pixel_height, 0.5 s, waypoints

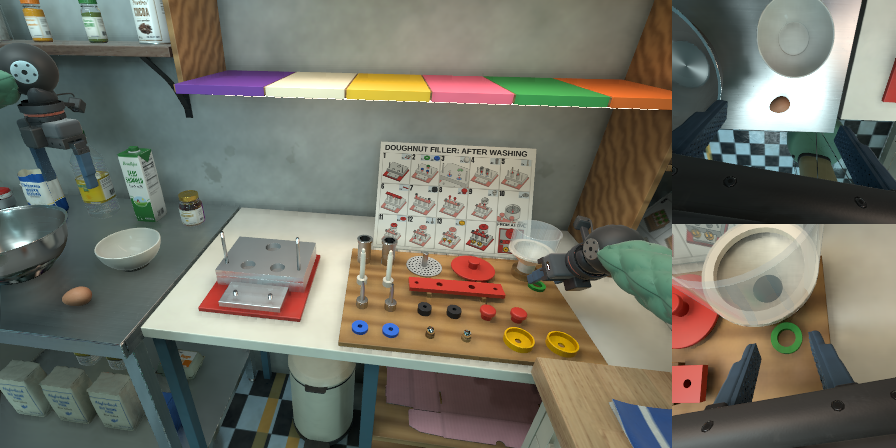R 481 497 640, -2 78 62, 100 0 2, 50. L -554 280 689, 0 100 0, 95 0 -32, 110. Base. Camera 551, 0 49 87, 100 -1 0

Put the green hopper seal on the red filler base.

R538280032 L069177271500500500500 B500500500
